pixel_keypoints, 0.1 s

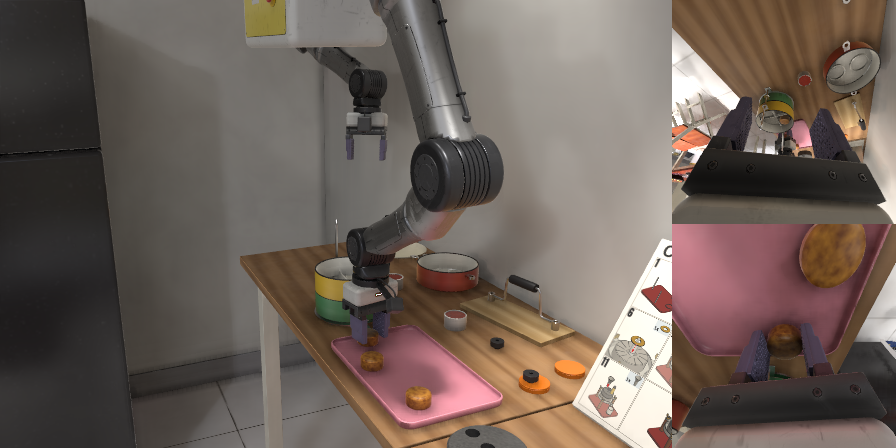R 66 207 1195, 1 96 27, -84 15 -52, 39. L 76 -171 1545, -2 99 14, 98 4 -21, 70. Base. Camera 562, -1 -96 -27

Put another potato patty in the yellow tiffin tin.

R533550496544633495521643497 L530323500
